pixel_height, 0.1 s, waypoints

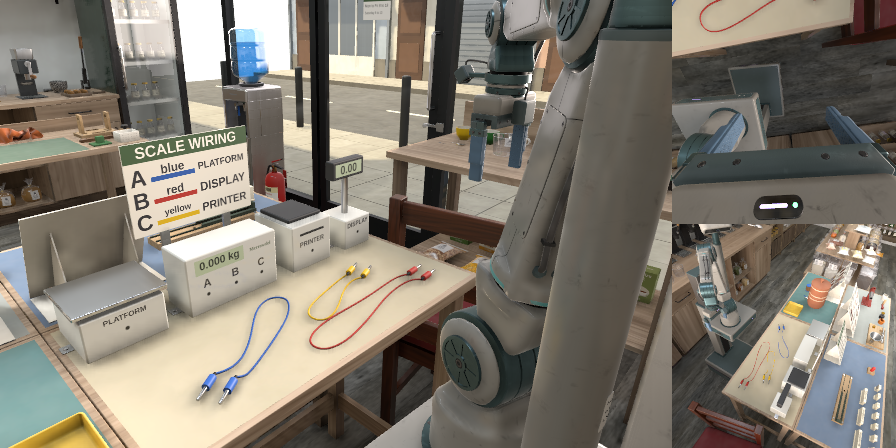R 270 220 790, 0 100 0, 75 0 66, 110. Base. Camera 568, 0 38 93, 100 0 0

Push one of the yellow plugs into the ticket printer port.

R494178327 B500500500
